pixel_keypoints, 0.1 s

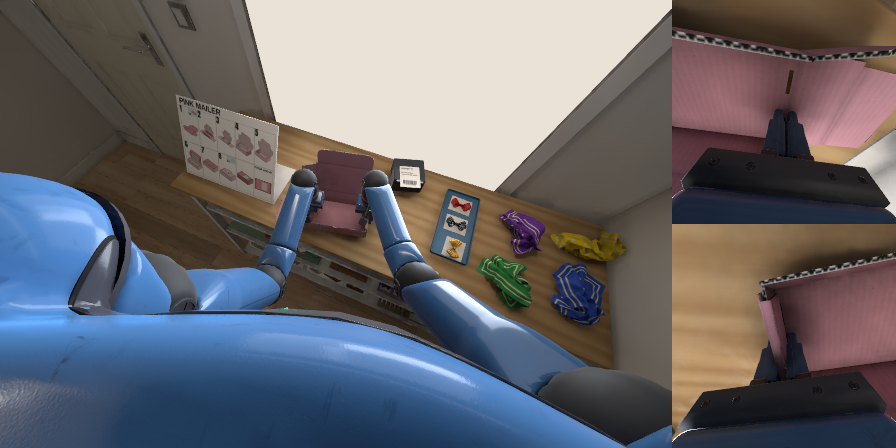R 117 -18 922, 0 46 89, -98 -16 9, 13. L -86 -62 946, 4 29 96, -98 -19 10, 7. Camera 824, 0 -47 -88

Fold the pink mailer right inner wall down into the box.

R534466503536494502524491503 L472458507475476506479477507
